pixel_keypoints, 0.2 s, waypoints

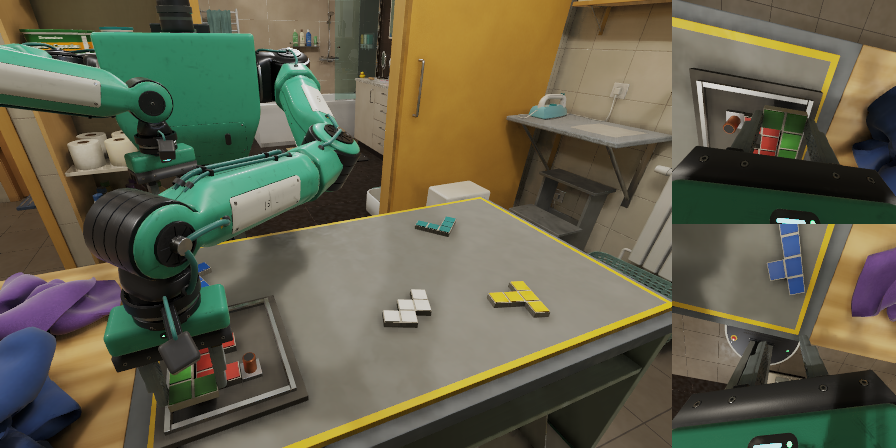R -328 -31 686, 0 88 48, -71 34 -62, 40. L -172 190 403, -1 88 48, -93 17 -33, 54. Camera 427, 1 -88 -48

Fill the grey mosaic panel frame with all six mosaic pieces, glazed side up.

R324389500353469500323482500 L334627506327753509384726501
